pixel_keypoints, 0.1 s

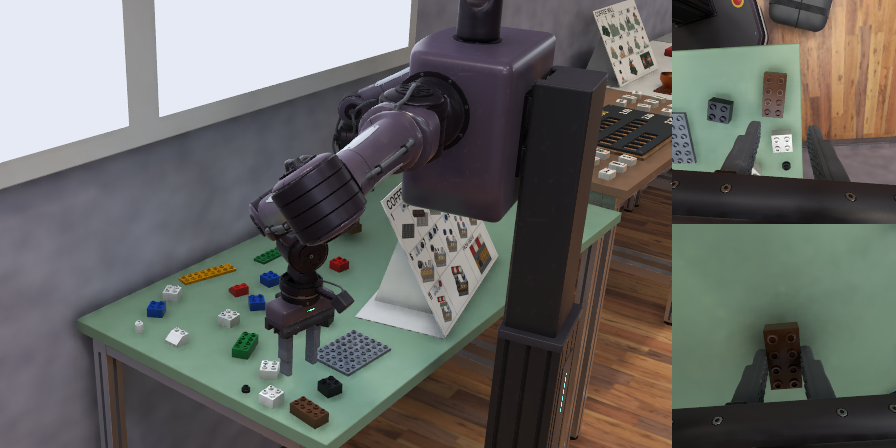R 31 -8 2211, -4 92 40, -79 21 -57, 31. L -61 226 1495, -4 92 40, -71 25 -66, 45. Base. Camera 917, 4 -92 -40

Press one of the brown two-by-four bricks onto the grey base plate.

R511423479513493475506496483 L464607500 B500500500
